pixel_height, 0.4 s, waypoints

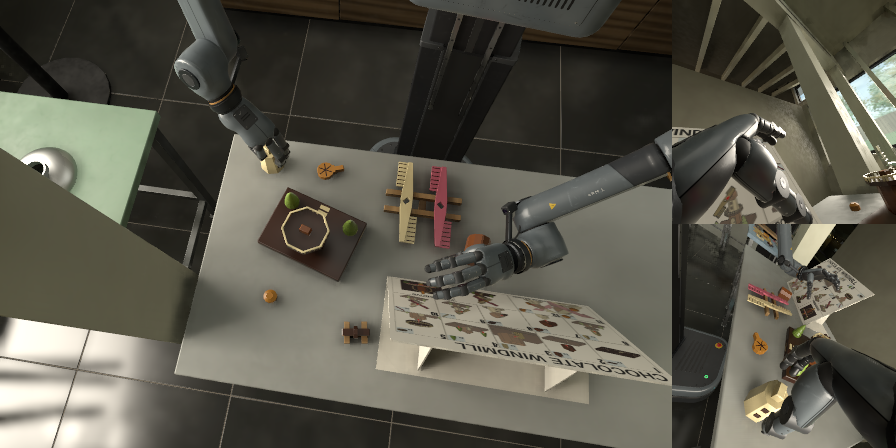R -170 869 464, 0 100 0, 75 0 -66, 71, tips 17 3 124, 28 90 125, 6 90 125, -13 40 67. L 166 805 175, -93 34 -14, 27 89 37, 96, tips 17 13 122, 29 -106 123, 6 -107 125, -18 -107 121. Base. Camera 957, -2 95 31, 100 2 0

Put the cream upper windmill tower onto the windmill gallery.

R269153049500501501501t500500500i500500500m500500500r500500500 L436268152m500500500 B500500500
